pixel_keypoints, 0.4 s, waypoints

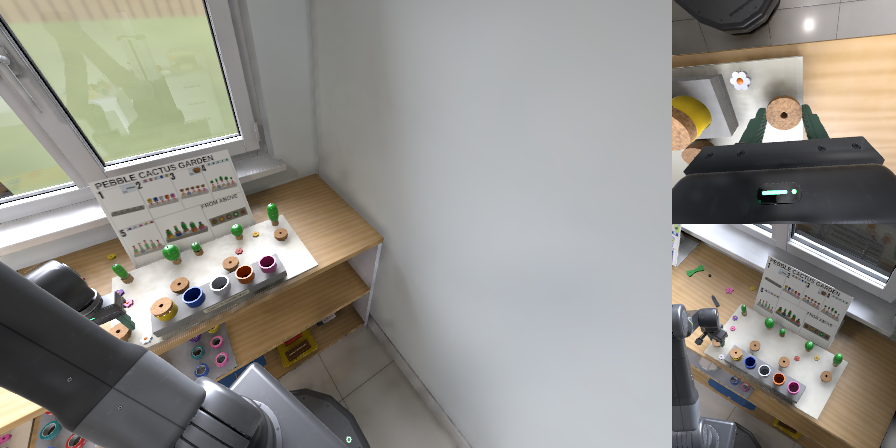R -580 284 667, -1 73 68, -85 36 -39, 50. Base. Camera 702, 0 -73 -68

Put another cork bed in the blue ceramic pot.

R246615471291642473264659478
